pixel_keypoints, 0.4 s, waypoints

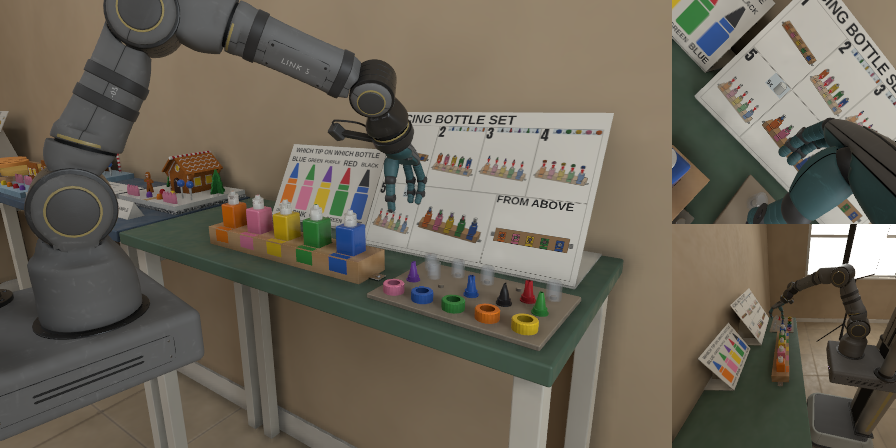R 115 -39 830, 3 96 28, 62 -24 75, 57, tips 13 4 105, 17 74 105, 3 74 105. Base. Camera 329, -4 -96 -28

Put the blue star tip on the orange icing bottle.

R566360500554471502577459497t500500500i500500500m500500500 B520455500
